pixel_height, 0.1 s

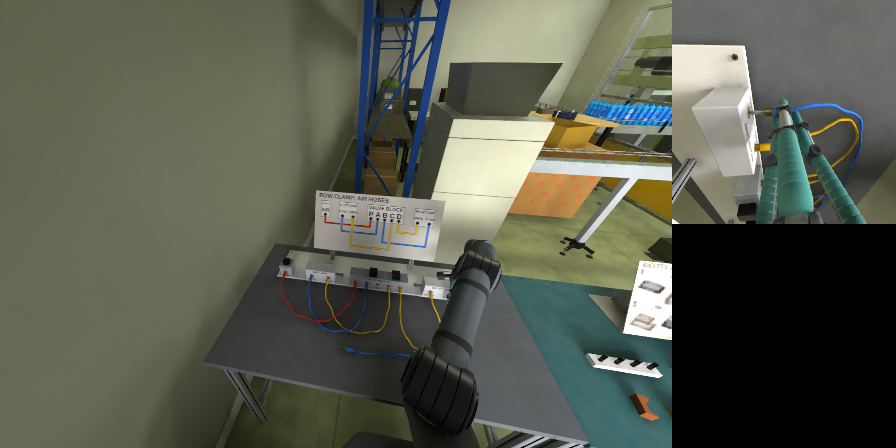R 482 811 562, 0 100 0, 55 0 -84, 18. Base. Camera 860, 0 58 81, 100 0 0

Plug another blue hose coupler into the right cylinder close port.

R451302049501500500493 B500500500
